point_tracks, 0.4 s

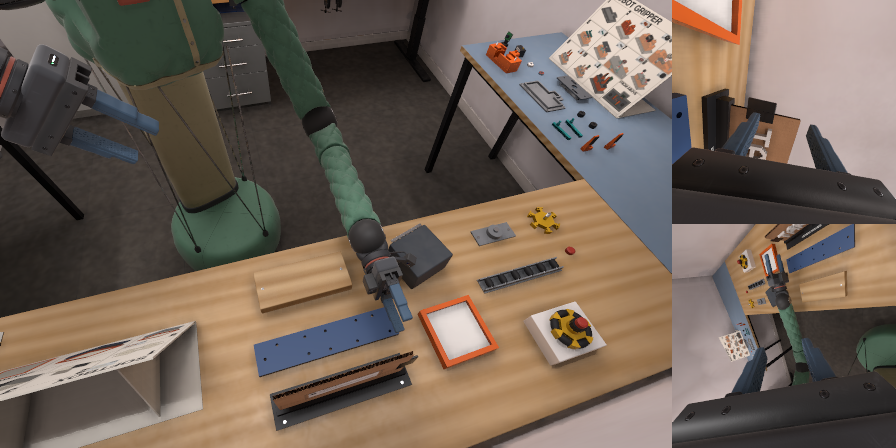R -262 -111 459, 64 25 72, -71 54 44, 50. L 135 199 716, 30 80 -52, 4 -55 -83, 66. Camera 823, 4 -56 -83
0: (18.5, 91.1, 0.373)
1: (149.1, 121.3, 0.444)
2: (124.9, 155.6, 0.475)
10: (379.5, 268.9, 0.778)
11: (405.1, 312.6, 0.680)
12: (396.7, 326.0, 0.752)

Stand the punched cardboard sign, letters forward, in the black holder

0: (18.3, 91.8, 0.373)
1: (149.0, 121.8, 0.444)
2: (124.8, 156.1, 0.475)
10: (378.6, 260.1, 0.770)
11: (404.4, 303.1, 0.672)
12: (396.0, 317.6, 0.743)
